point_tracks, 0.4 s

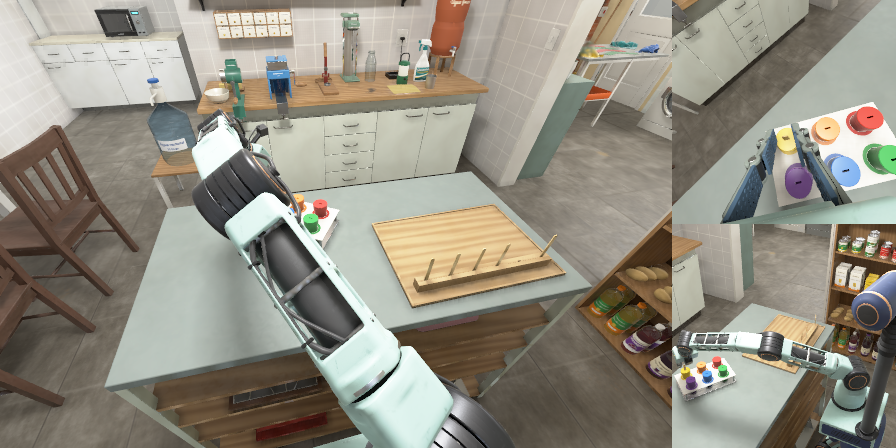R -202 -135 900, 20 26 94, 93 24 -27, 28. Base. Camera 643, 0 -74 -67
0: (252.5, 162.2, 0.787)
1: (264.0, 178.4, 0.907)
2: (277.4, 181.4, 0.894)
base: (0.000, 0.000, 0.000)

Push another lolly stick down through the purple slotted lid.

0: (272.8, 163.1, 0.744)
1: (280.0, 181.0, 0.863)
2: (294.9, 183.5, 0.853)
